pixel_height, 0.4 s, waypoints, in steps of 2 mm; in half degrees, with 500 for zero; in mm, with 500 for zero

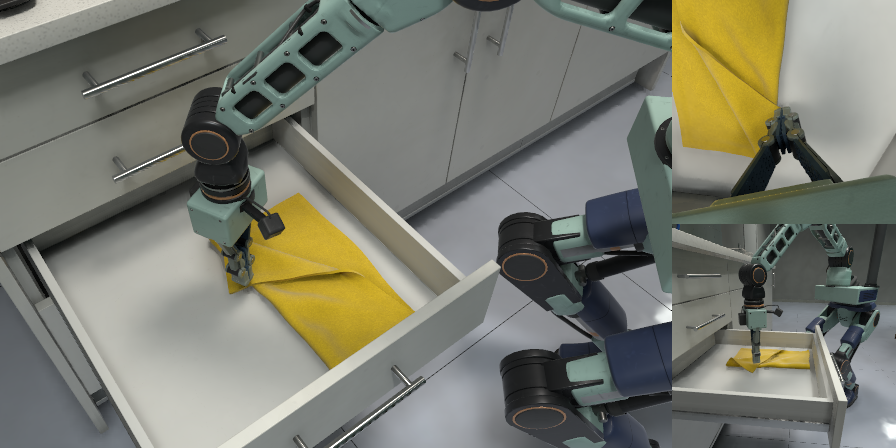R -137 772 572, 0 100 0, -45 0 -89, 0. Camera 1302, 0 76 65, 100 0 0

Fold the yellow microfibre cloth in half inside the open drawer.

R232273261500514501501
